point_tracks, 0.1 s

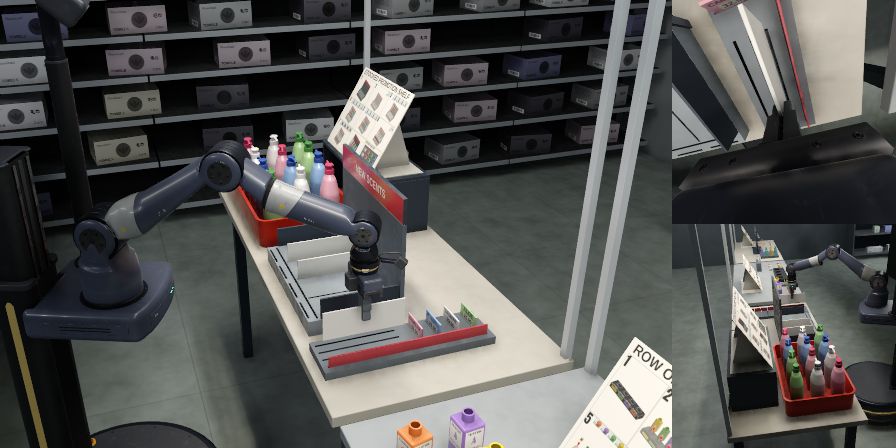R 68 213 1635, 2 90 43, 32 40 -86, 3. Base. Camera 1799, -1 -90 -43
0: (364.1, 268.5, 1.583)
1: (362.3, 310.5, 1.645)
2: (365.8, 315.5, 1.625)
base: (0.000, 0.000, 0.000)

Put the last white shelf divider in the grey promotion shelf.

0: (362.8, 253.4, 1.582)
1: (361.2, 295.9, 1.643)
2: (364.2, 300.2, 1.626)
